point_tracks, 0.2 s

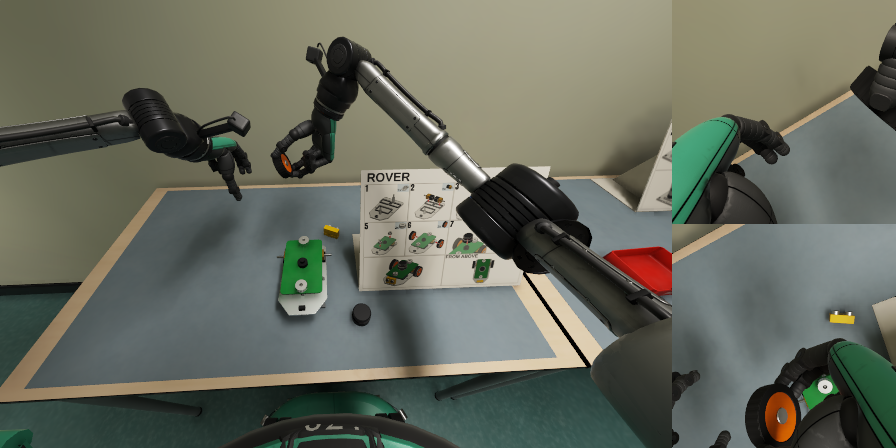R -108 -133 485, -81 58 10, 32 29 90, 49, tips 16 15 124, 23 80 125, 6 79 125, -10 43 56, -22 42 51. L -220 -100 521, 9 62 78, 8 77 -63, 76, tips 15 -1 124, 23 -92 125, 7 -92 125, -10 -40 66, -22 -39 59. Base. Head -2 42. Camera 1340, 0 -68 -73
0: (329.9, 126.9, 0.473)
1: (276.3, 152.3, 0.454)
2: (293.1, 169.6, 0.516)
3: (0.016, 0.015, 0.124)
4: (0.023, 0.080, 0.125)
5: (0.006, 0.079, 0.125)
6: (-0.010, 0.043, 0.056)
7: (-0.022, 0.042, 0.051)
10: (213.9, 131.7, 0.428)
11: (236.3, 194.5, 0.491)
12: (243.8, 167.5, 0.551)
13: (0.015, -0.001, 0.124)
14: (0.023, -0.092, 0.125)
15: (0.007, -0.092, 0.125)
16: (-0.010, -0.040, 0.066)
17: (-0.022, -0.039, 0.059)
base: (0.000, 0.000, 0.000)
head: (-0.030, 0.742)

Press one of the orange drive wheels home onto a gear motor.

0: (328.1, 149.4, 0.512)
1: (279.9, 174.2, 0.499)
2: (291.9, 185.5, 0.547)
3: (0.018, 0.047, 0.116)
4: (0.022, 0.064, 0.123)
5: (0.006, 0.061, 0.120)
7: (-0.021, 0.041, 0.051)
10: (232.8, 130.6, 0.411)
11: (262.7, 192.3, 0.481)
12: (265.0, 162.8, 0.536)
13: (0.015, -0.002, 0.124)
14: (0.023, -0.093, 0.125)
15: (0.007, -0.093, 0.125)
17: (-0.022, -0.039, 0.060)
